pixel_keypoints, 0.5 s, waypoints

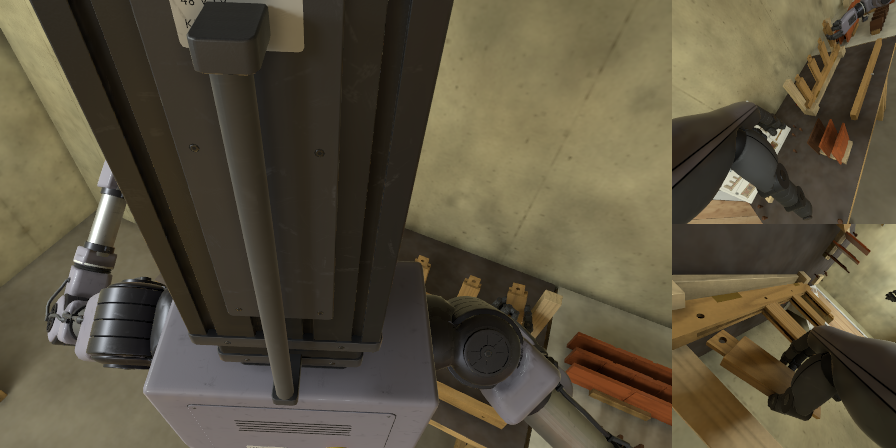R 456 210 1092, 45 -65 60, -87 -19 45, 37, tips 15 21 124, 23 72 125, 5 72 126, -12 43 56, -28 40 50. L -293 0 1021, -3 67 74, -88 33 -33, 96, tips 15 12 123, 26 -105 124, 5 -106 125, -16 -106 122, -40 -102 103. Base. Camera 1141, 2 -67 -74

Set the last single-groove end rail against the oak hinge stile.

R667682505685626507667620501t504538486i498481495m500480493r500500500l500499500 L367443500 B500500500
